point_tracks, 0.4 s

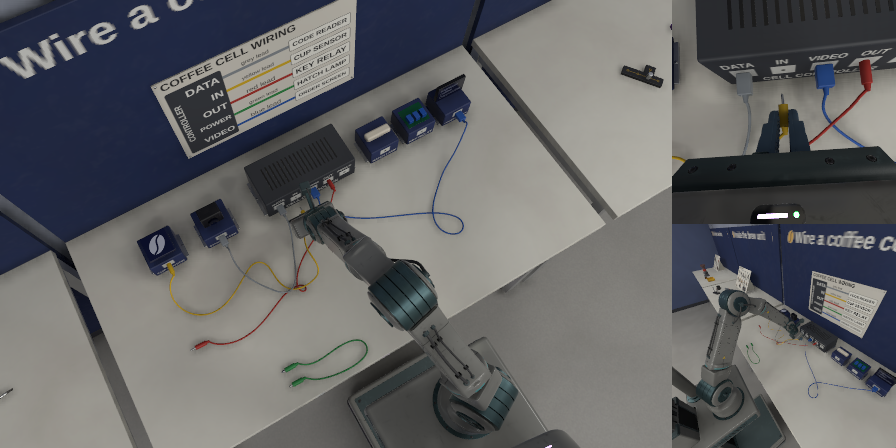R -78 -20 1501, -25 -10 96, 87 -46 17, 10. Base. Camera 1441, -1 -36 -93
0: (314.8, 219.7, 1.385)
1: (299.9, 217.9, 1.498)
2: (310.1, 212.6, 1.503)
base: (0.000, 0.000, 0.000)

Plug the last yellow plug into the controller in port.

0: (314.2, 217.1, 1.388)
1: (301.1, 214.6, 1.502)
2: (307.8, 211.1, 1.506)
